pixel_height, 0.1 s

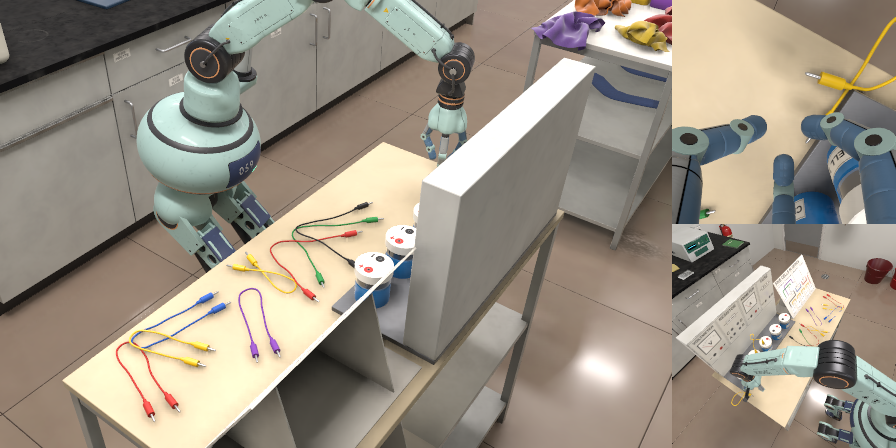R 280 911 1450, -2 100 1, 76 2 -65, 32, tips 0 -24 146, 21 12 147, -21 12 147. Base. Camera 984, 1 61 79, 100 -2 0

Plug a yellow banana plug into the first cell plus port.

R447156068499517500501t500501500i500500500m500501500 B500500500
